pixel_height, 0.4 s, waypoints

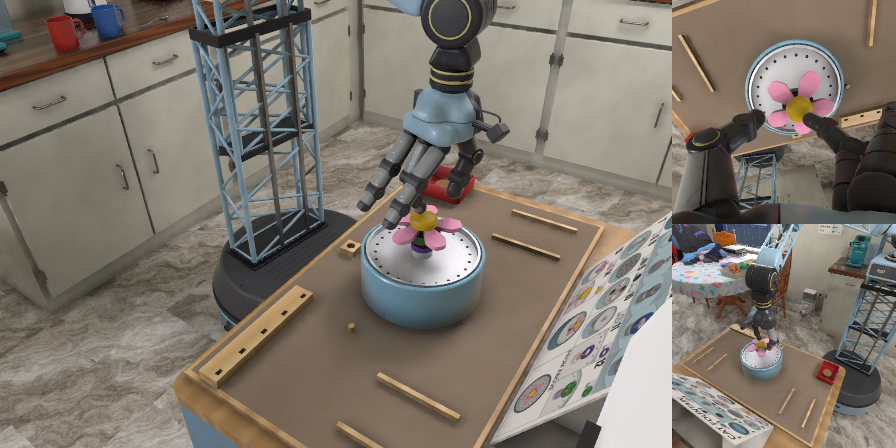R 141 471 741, -4 100 -2, -81 -5 -59, 51, tips 0 -38 176, 30 124 157, 0 36 178, -30 123 159. Camera 666, -2 58 82, 100 4 0

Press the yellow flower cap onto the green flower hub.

R441191194500500500501t500499500i500500500m500500500r500503498
